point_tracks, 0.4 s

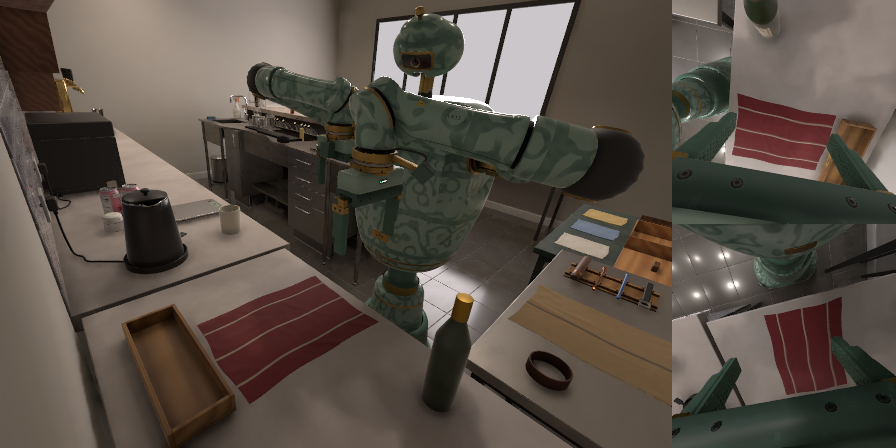R 0 -99 802, -6 91 42, 66 35 -66, 110. L 52 22 544, -5 91 41, -75 24 -62, 110. Base. Camera 557, 6 -91 -41
0: (337.7, 136.9, 0.752)
1: (319.1, 178.2, 0.845)
2: (352.5, 191.5, 0.759)
10: (371.8, 168.4, 0.495)
11: (337.2, 246.3, 0.504)
12: (388.9, 226.8, 0.584)
base: (0.000, 0.000, 0.000)

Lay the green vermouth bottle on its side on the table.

0: (316.1, 155.8, 0.806)
1: (305.9, 195.1, 0.883)
2: (324.1, 203.8, 0.829)
10: (373.1, 192.8, 0.534)
11: (353.3, 270.4, 0.522)
12: (401.3, 248.1, 0.602)
base: (0.000, 0.000, -0.001)
